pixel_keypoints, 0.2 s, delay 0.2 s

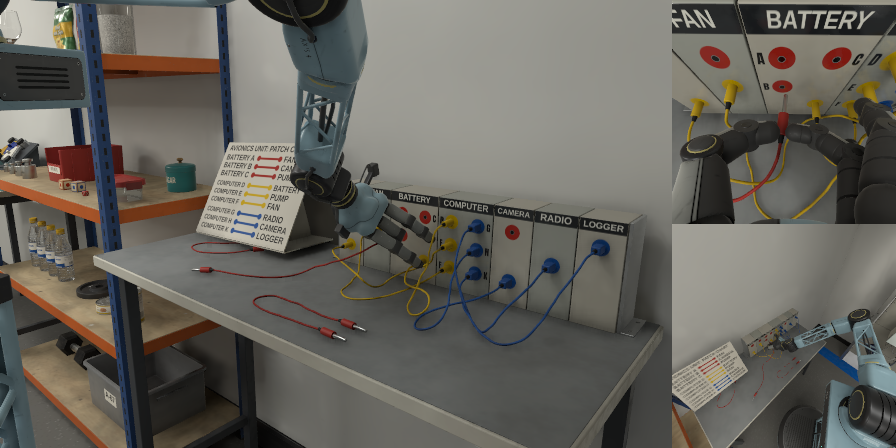R 109 32 1151, 51 48 71, 72 20 -66, 6, tips 0 -17 159, 30 93 177, 0 12 160, -30 93 177. Base. Camera 412, -1 -97 -24

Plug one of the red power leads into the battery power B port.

R522479501545519499552522503t500510494i500499501m500484489r500499500 B500500500
